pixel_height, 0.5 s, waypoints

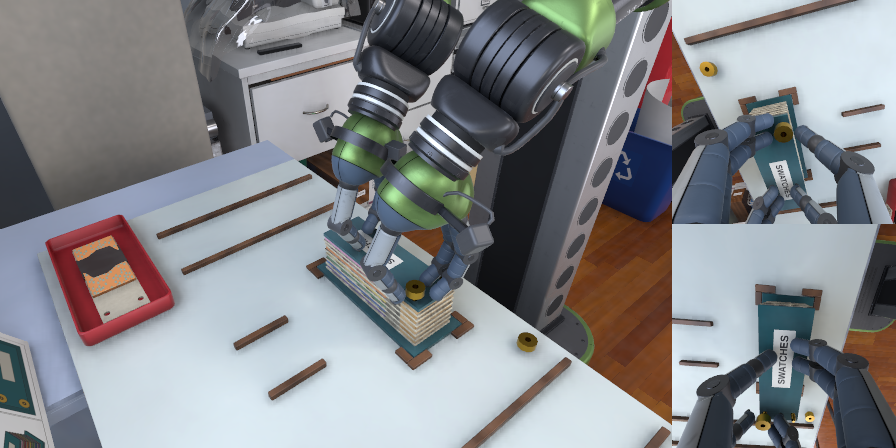R 27 352 450, 0 100 0, 69 0 72, 14, tips 0 -16 144, 12 15 146, -12 16 146. L 72 348 354, 0 100 -1, -95 0 -32, 23, tips 0 21 146, 12 -20 146, -12 -19 146. Base. Camera 446, -2 60 80, 100 3 0

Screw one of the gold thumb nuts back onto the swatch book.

R366234091500500500503t500499500i500502501m500501501 L415285098500500500490t500497499i500507500m500506500 B500500500
